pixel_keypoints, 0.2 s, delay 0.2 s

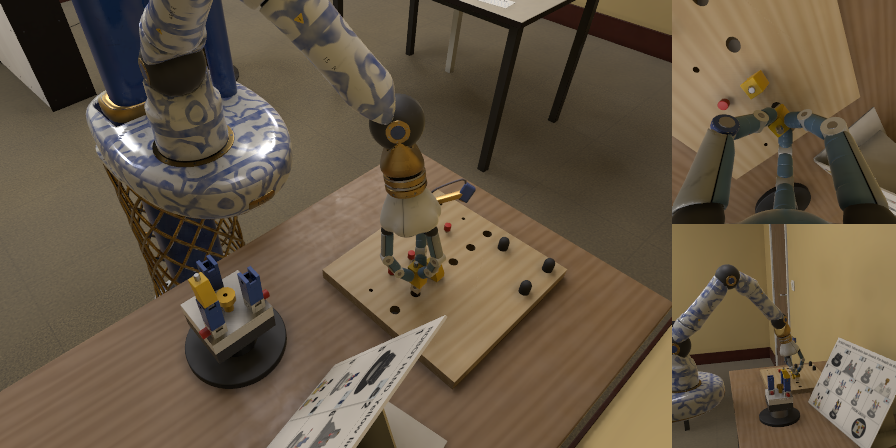R 131 72 804, 20 82 53, -32 57 -76, 13, tips 0 -18 146, 8 5 143, -13 10 147. Base. Camera 704, -2 -71 -71

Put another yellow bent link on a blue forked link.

R572469497583558491580569503t500510496i496497498m510489494 B500500500
